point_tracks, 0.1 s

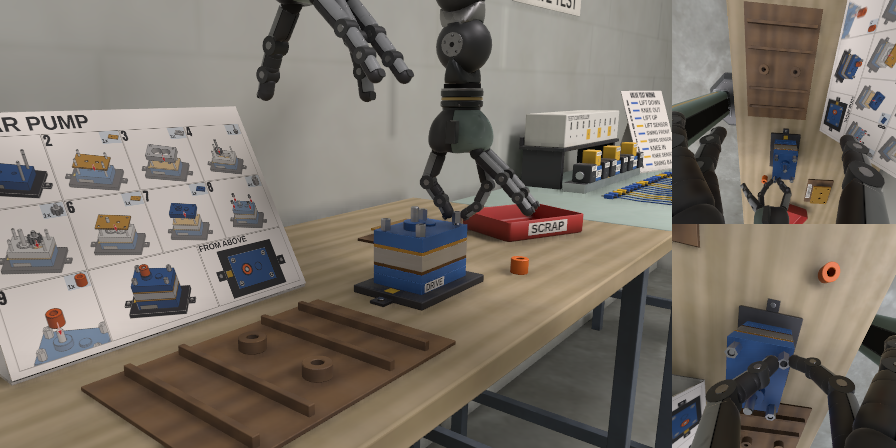R 180 -22 899, 0 98 21, 90 9 -42, 9, tips 0 -15 144, 23 104 128, 0 12 145, -23 103 128. L -25 -148 649, 0 98 22, -75 -14 65, 126, tips 0 76 145, 23 -103 129, 0 -74 147, -23 -103 129. Base. Camera 287, -1 -98 -21
0: (459.7, 126.4, 0.874)
1: (446.8, 207.3, 0.905)
2: (466.2, 208.8, 0.893)
3: (0.000, -0.015, 0.144)
4: (0.023, 0.104, 0.128)
5: (0.000, 0.012, 0.145)
6: (-0.023, 0.103, 0.128)
10: (310.6, -34.5, 0.623)
11: (266.1, 85.4, 0.696)
12: (365.2, 84.4, 0.602)
13: (0.000, 0.076, 0.145)
14: (0.023, -0.103, 0.129)
15: (0.000, -0.074, 0.147)
16: (-0.023, -0.103, 0.129)
base: (0.000, 0.000, 0.000)

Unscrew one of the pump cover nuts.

0: (458.5, 126.2, 0.873)
1: (449.0, 208.1, 0.897)
2: (462.3, 207.9, 0.898)
3: (0.000, -0.007, 0.142)
4: (0.023, 0.103, 0.128)
5: (0.000, 0.004, 0.142)
10: (310.5, -33.5, 0.623)
11: (266.1, 86.4, 0.696)
12: (365.2, 85.3, 0.601)
16: (-0.023, -0.102, 0.129)
